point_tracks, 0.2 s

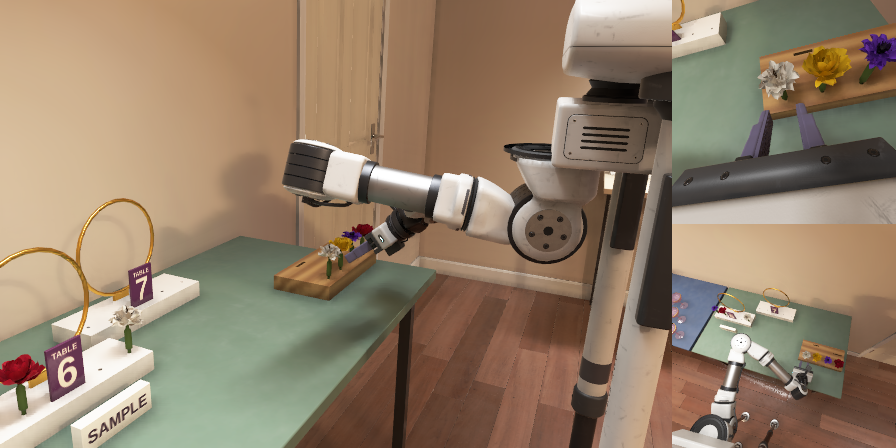R 43 70 1281, -72 50 49, 42 -24 87, 32. Base. Camera 1342, 2 -96 -27
0: (393.8, 227.8, 1.222)
1: (349.3, 256.7, 1.258)
2: (358.2, 250.2, 1.303)
base: (0.000, 0.000, 0.000)

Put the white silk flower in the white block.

0: (390.2, 229.4, 1.227)
1: (346.0, 258.2, 1.263)
2: (354.9, 251.7, 1.308)
